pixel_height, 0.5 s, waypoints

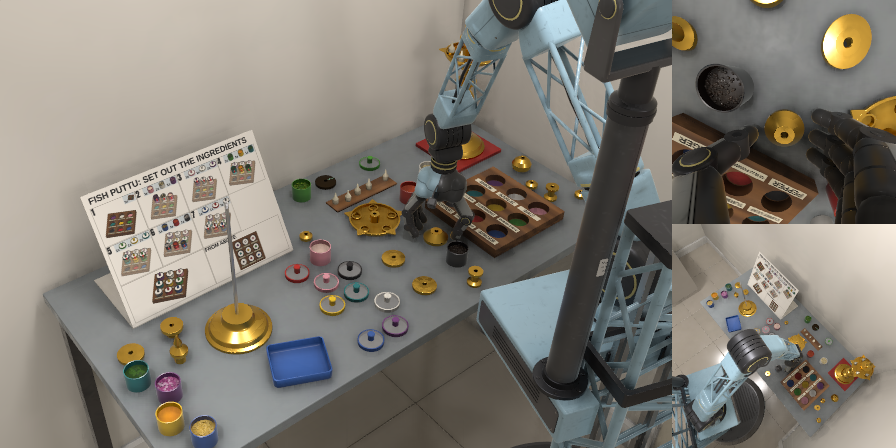R 248 1250 1537, 0 100 -1, -92 0 39, 68, tips 0 -47 176, 30 44 178, 0 44 178, -30 44 178. Base. Camera 1284, 0 63 78, 100 0 0

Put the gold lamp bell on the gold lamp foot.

R436231022500500500469t500517500i500483500m500489500r500483500 B500500500
